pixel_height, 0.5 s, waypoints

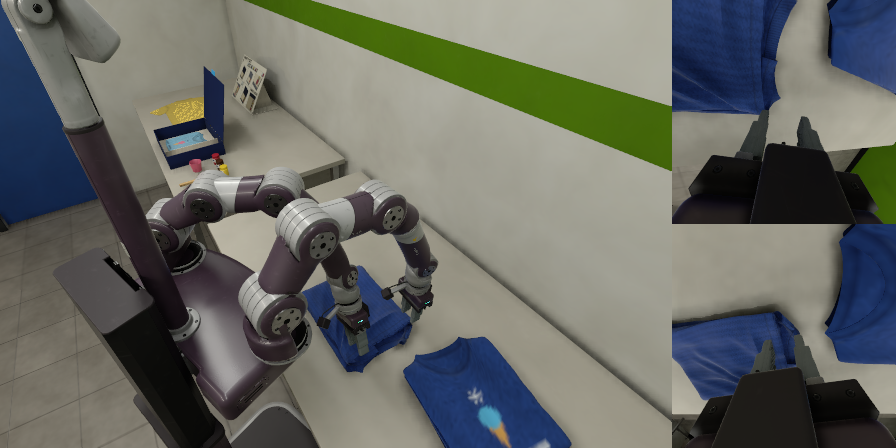R 170 922 727, -4 100 8, 51 9 -85, 30. L 15 928 630, 15 96 -25, 49 -30 -82, 42. Base. Camera 1034, -3 63 78, 100 5 0

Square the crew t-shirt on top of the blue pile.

R407311079510500506533 L350348076548500528520 B500500500
